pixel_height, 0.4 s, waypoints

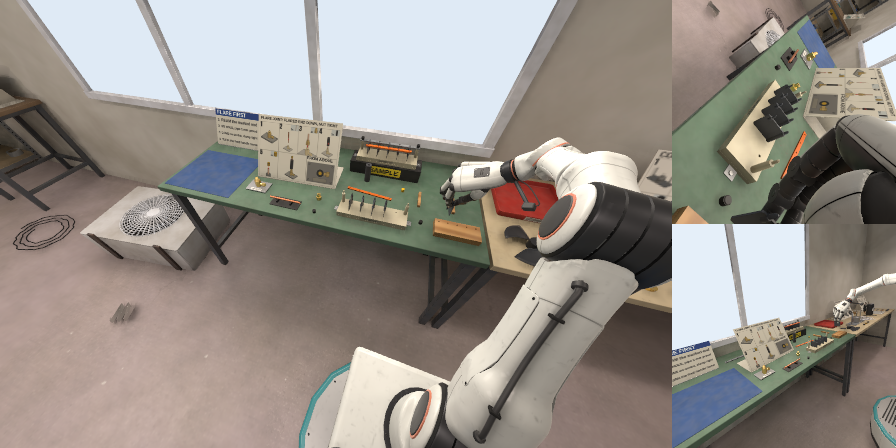R 428 553 604, 8 93 35, -95 -3 31, 0, tips 21 57 176, 34 75 178, 8 76 178, -14 60 79, -31 59 72. Base. Head 20 48. Camera 718, 0 75 67, 100 0 0

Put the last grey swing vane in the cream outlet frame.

R422188197501500504500t501514496i498492497m500493497r500501500l501500500 B500500500 E499500
